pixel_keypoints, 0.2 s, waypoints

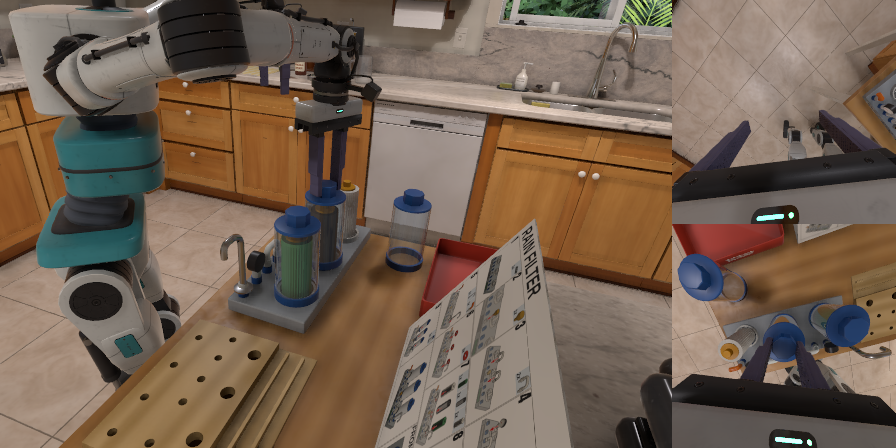R -20 -75 838, -6 88 47, -70 30 -65, 43. L -182 -407 1252, -5 88 47, 54 42 -73, 128. Base. Camera 536, 5 -88 -47

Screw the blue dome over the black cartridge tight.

R492353501502441487476444516 L437227501 B500500500
